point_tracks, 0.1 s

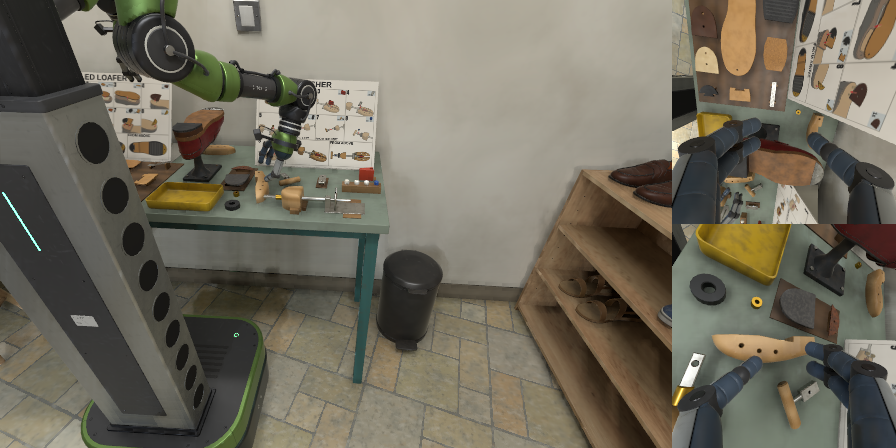R -204 -163 936, -55 49 68, -22 -87 45, 47, tips 0 -32 146, 12 31 147, -12 31 146. L -590 -453 959, -2 83 55, 3 -55 83, 50, tips 0 34 145, 12 -33 147, -12 -33 147. Base. Camera 1265, 2 -83 -56
0: (283.5, 140.5, 0.854)
1: (267.3, 176.7, 0.921)
2: (264.4, 158.8, 0.950)
3: (0.000, -0.032, 0.146)
4: (0.012, 0.031, 0.147)
5: (-0.012, 0.031, 0.146)
10: (125.8, 26.3, 0.892)
11: (145.6, 71.2, 0.988)
12: (133.0, 74.9, 0.930)
13: (0.000, 0.034, 0.145)
14: (0.012, -0.033, 0.147)
15: (-0.012, -0.033, 0.147)
base: (0.000, 0.000, 0.000)

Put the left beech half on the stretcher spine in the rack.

0: (279.2, 139.0, 0.849)
1: (264.1, 175.9, 0.917)
2: (265.3, 159.0, 0.953)
3: (0.000, -0.033, 0.146)
5: (-0.012, 0.032, 0.147)
10: (125.8, 26.3, 0.892)
11: (145.6, 71.2, 0.988)
12: (132.9, 74.9, 0.930)
